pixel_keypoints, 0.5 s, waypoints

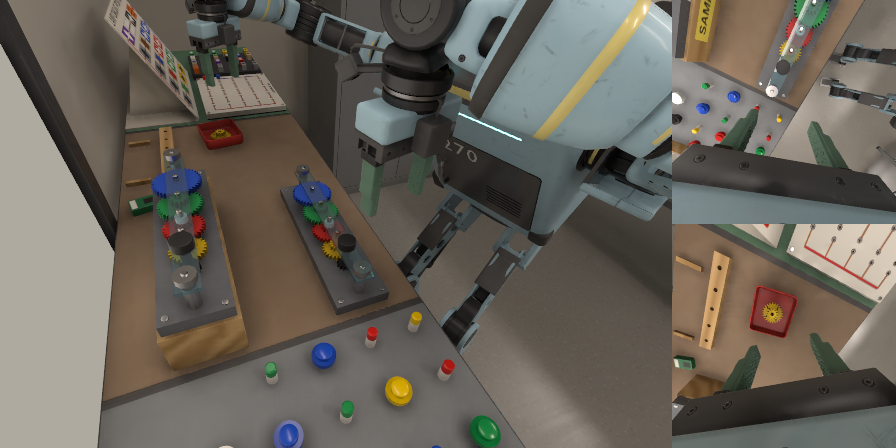R -272 -356 828, -5 75 66, 51 -55 66, 70. L 73 -38 435, -5 75 66, 81 -36 47, 70. Base. Camera 458, 5 -75 -66

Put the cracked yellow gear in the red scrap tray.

done
